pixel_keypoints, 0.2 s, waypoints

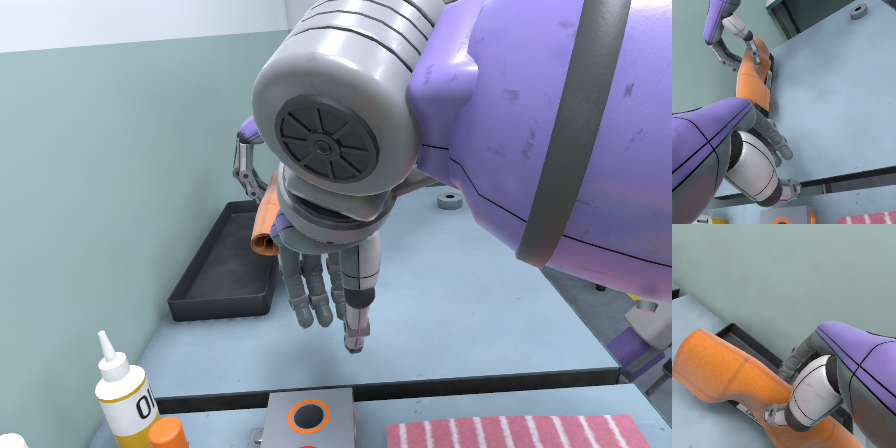R -80 -39 571, 2 91 40, -99 6 -9, 24, tips 17 24 125, 21 64 126, 3 63 126, -12 60 122. L 7 79 354, 9 91 41, 33 36 -87, 24, tips 15 -28 125, 21 -66 125, 4 -66 125, -13 -67 122. Base. Camera 1096, -9 -91 -41

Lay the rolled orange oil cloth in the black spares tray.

R415313520435451518412452520t500522494i499488497m501494497r500498499 L493433499516663505500622494t500500500i500500500m500500500r500501500
